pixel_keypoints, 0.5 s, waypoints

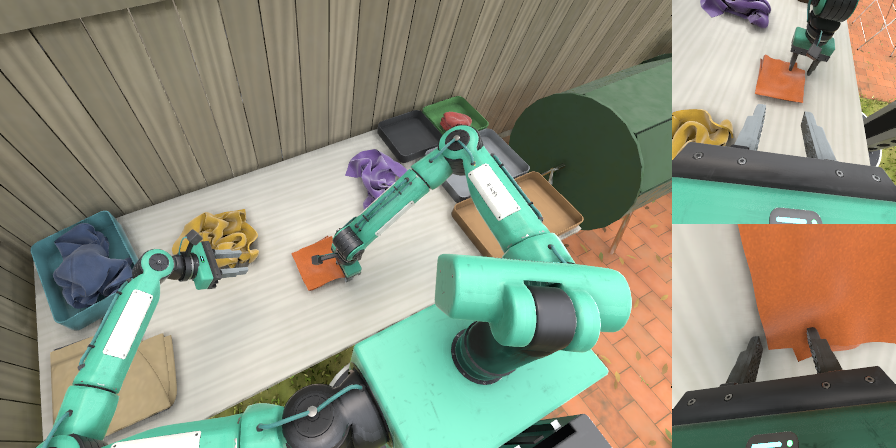R 25 148 1150, -5 46 89, -44 -81 39, 54. L -252 100 933, 72 1 69, 45 76 -47, 43. Base. Camera 1067, 2 -53 -85

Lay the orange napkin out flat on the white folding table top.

R509545504509575510502554501 L357561500 B500500500
